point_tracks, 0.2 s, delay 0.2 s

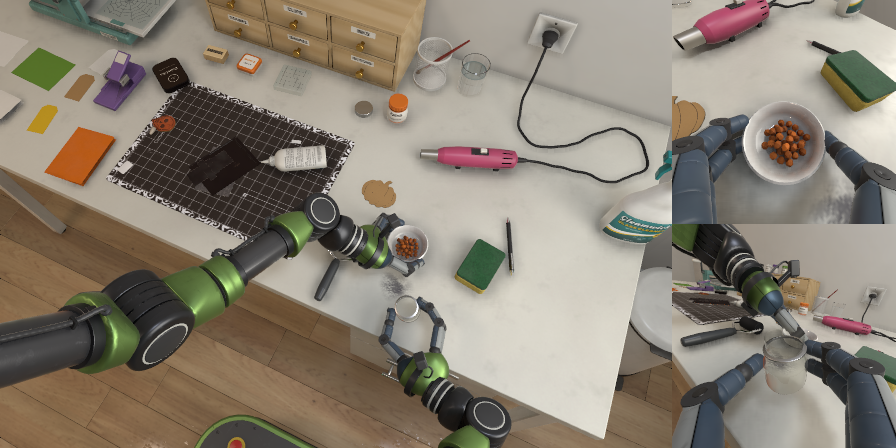R 134 164 924, -17 -83 52, 94 -29 -17, 41, tips 0 -29 145, 12 29 146, -12 30 146. L 146 41 1015, 69 -2 72, 45 80 -41, 72, tips 0 46 145, 12 -45 146, -12 -41 146. Camera 954, -2 -45 -90
0: (423.0, 374.1, 0.861)
1: (390.6, 314.8, 0.929)
2: (422.0, 306.2, 0.919)
3: (0.000, -0.029, 0.145)
4: (0.012, 0.029, 0.146)
5: (-0.012, 0.030, 0.146)
10: (368.3, 246.0, 0.928)
11: (417.1, 261.6, 0.996)
12: (394.4, 225.2, 1.034)
13: (0.000, 0.046, 0.145)
14: (0.012, -0.045, 0.146)
15: (-0.012, -0.041, 0.146)

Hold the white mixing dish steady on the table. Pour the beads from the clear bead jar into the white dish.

0: (416.3, 375.4, 0.871)
1: (389.0, 315.8, 0.940)
2: (412.8, 311.1, 0.939)
3: (0.000, -0.020, 0.143)
4: (0.012, 0.022, 0.145)
5: (-0.012, 0.021, 0.145)
10: (368.3, 245.9, 0.928)
11: (415.1, 258.6, 0.999)
12: (396.2, 228.1, 1.031)
13: (0.000, 0.035, 0.144)
14: (0.012, -0.036, 0.146)
15: (-0.012, -0.033, 0.145)
